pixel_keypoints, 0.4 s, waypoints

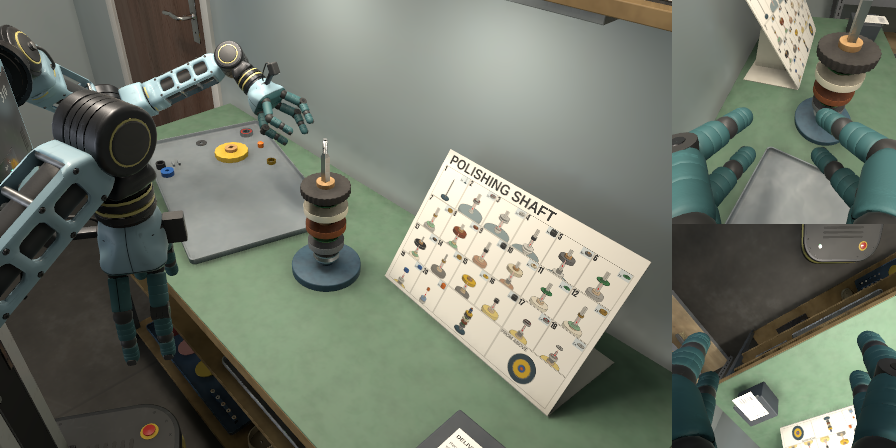R -210 94 637, -1 80 60, -20 -59 78, 112, tips 19 -66 131, 19 66 131, -19 66 131, -19 -66 131. L -90 -210 1230, 66 74 -14, -64 46 -61, 48, tips 19 32 131, 19 -32 131, -19 -32 131, -19 32 131. Base. Camera 812, 0 -80 -60

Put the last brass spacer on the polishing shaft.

R295495500314686500320564500 L401310592438360614447339622t500500500i500500500m500500500r500500500 B500500500
